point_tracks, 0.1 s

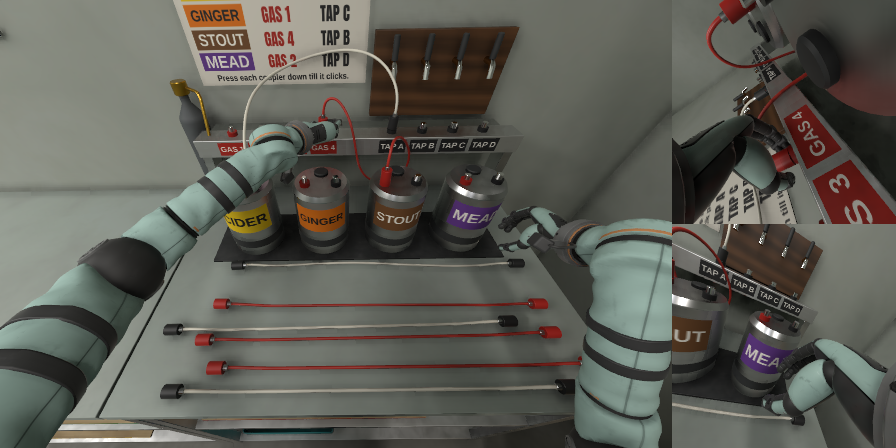R 325 23 476, -25 38 89, 39 -80 46, 34, tips 13 16 105, 17 63 106, 3 63 105. L -34 -237 606, -10 -54 84, -98 19 0, 24, tips 2 -22 102, 17 -56 105, 5 -60 106. Base. Head 0 32. Camera 531, -2 -70 -71
0: (573.3, 207.8, 0.369)
1: (502.9, 247.1, 0.464)
2: (505.3, 223.8, 0.488)
3: (0.013, 0.016, 0.105)
4: (0.017, 0.063, 0.106)
5: (0.003, 0.063, 0.105)
10: (324.2, 138.5, 0.506)
11: (312.3, 127.8, 0.606)
12: (329.8, 124.4, 0.606)
13: (0.002, -0.022, 0.102)
14: (0.017, -0.056, 0.105)
15: (0.005, -0.060, 0.106)
base: (0.000, 0.000, 0.000)
head: (-0.001, 0.557)

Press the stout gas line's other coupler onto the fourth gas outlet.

0: (572.9, 208.0, 0.370)
1: (502.8, 247.3, 0.464)
2: (505.1, 224.0, 0.489)
3: (0.013, 0.015, 0.105)
10: (324.2, 138.8, 0.506)
11: (309.9, 128.6, 0.607)
12: (332.6, 124.2, 0.606)
13: (0.011, -0.016, 0.104)
14: (0.017, -0.066, 0.105)
15: (0.004, -0.064, 0.105)
